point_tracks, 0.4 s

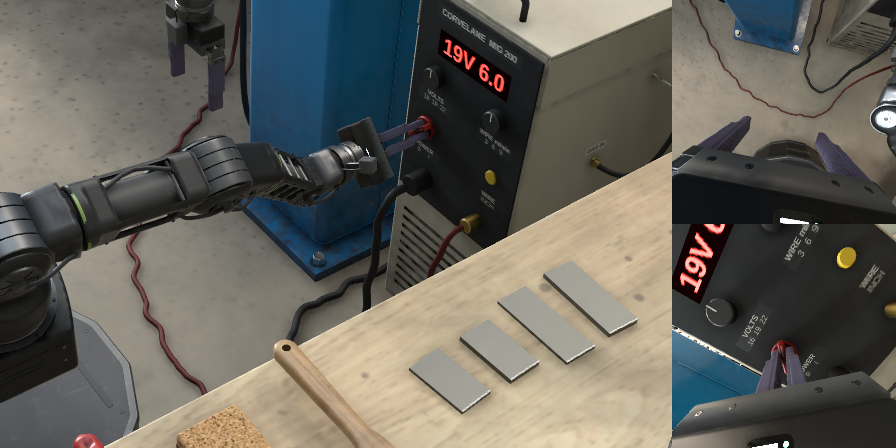R 145 -166 1998, 79 -37 49, 38 92 7, 10. L -240 -238 1925, -6 75 66, 61 56 -57, 110. Camera 1712, 6 -75 -66
0: (364.0, 152.5, 1.940)
1: (413.2, 122.2, 1.997)
2: (419.5, 137.8, 1.999)
10: (194.0, 24.0, 1.846)
11: (216.1, 103.0, 1.888)
12: (175.5, 66.3, 1.962)

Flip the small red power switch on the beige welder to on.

0: (363.8, 151.7, 1.942)
1: (411.7, 117.9, 1.999)
2: (420.8, 140.8, 2.002)
10: (194.0, 24.0, 1.846)
11: (216.0, 103.0, 1.889)
12: (175.5, 66.3, 1.963)
